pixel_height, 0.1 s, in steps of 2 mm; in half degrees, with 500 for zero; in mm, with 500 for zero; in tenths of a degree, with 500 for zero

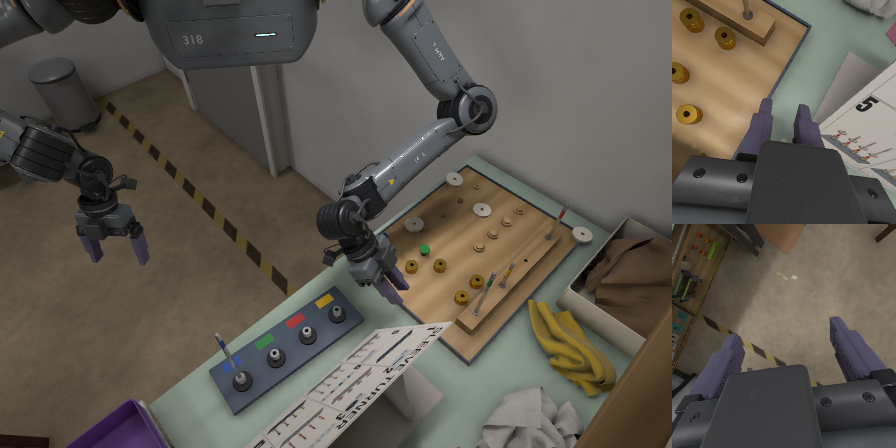R -480 739 528, -2 97 -25, -100 0 8, 94. L 110 769 450, 56 78 -29, -45 0 -89, 26. Base. Camera 1632, -2 77 64, 100 2 0

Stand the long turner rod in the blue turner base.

R119255447 L421286431500492500497 B500500500
